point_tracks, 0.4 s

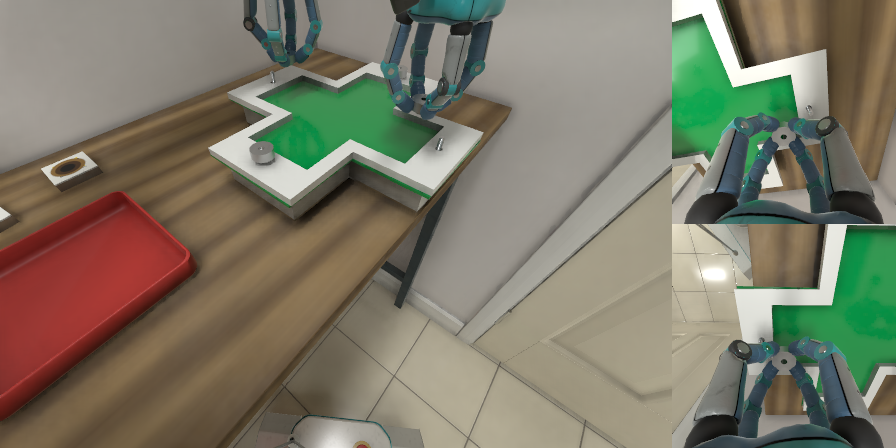R 94 -132 299, -1 65 76, -11 -76 64, 19, tips 0 -16 122, 16 0 122, 0 17 122, -16 0 122. L -68 -237 388, 0 65 76, -99 -9 8, 19, tips 0 16 122, 16 0 122, 0 -17 122, -16 0 122. Base. Head 5 49. Camera 242, 0 -65 -76
0: (462.9, -59.9, 0.207)
1: (428.7, 108.6, 0.286)
2: (417.4, 91.3, 0.311)
3: (0.000, -0.016, 0.122)
4: (0.016, 0.000, 0.122)
5: (0.000, 0.017, 0.122)
6: (-0.016, 0.000, 0.122)
10: (270.9, -73.8, 0.297)
11: (272.4, 51.6, 0.390)
12: (299.8, 52.7, 0.387)
13: (0.000, 0.016, 0.122)
14: (0.016, 0.000, 0.122)
15: (0.000, -0.017, 0.122)
16: (-0.016, 0.000, 0.122)
base: (0.000, 0.000, 0.000)
head: (0.093, 0.862)

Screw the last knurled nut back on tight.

0: (509.1, -69.3, 0.191)
1: (461.8, 107.2, 0.276)
2: (442.3, 97.7, 0.289)
3: (0.000, -0.004, 0.116)
4: (-0.002, 0.000, 0.112)
5: (0.000, -0.001, 0.113)
6: (0.001, 0.000, 0.113)
10: (248.1, -83.4, 0.304)
11: (259.8, 43.4, 0.393)
12: (276.8, 41.5, 0.398)
13: (0.000, 0.004, 0.116)
14: (0.000, 0.000, 0.113)
15: (0.000, 0.001, 0.113)
16: (0.000, 0.000, 0.114)
